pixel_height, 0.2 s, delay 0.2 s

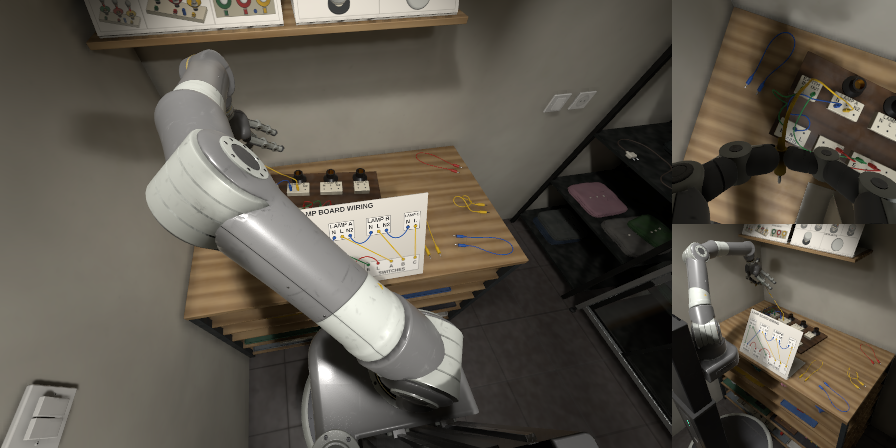R -299 543 638, -13 95 27, 90 0 43, 3, tips 0 -17 157, 30 126 155, 0 10 159, -30 125 157. Base. Head -9 55. Camera 877, 0 82 57, 100 0 0

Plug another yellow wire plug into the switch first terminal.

R266137375509453507497t500507496i500500500m500487492r500501499 B500500500
